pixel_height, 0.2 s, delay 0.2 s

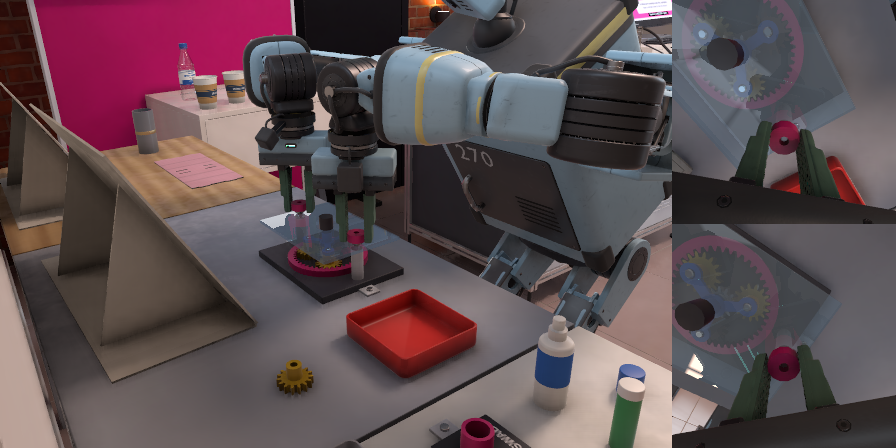R -75 331 895, 0 100 0, -98 0 20, 27. L 16 328 758, 0 100 0, 98 0 -20, 25. Base. Camera 413, -2 38 92, 100 4 0

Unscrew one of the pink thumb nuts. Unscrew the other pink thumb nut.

R299204081500393500487 L355232084500393500489 B500500500
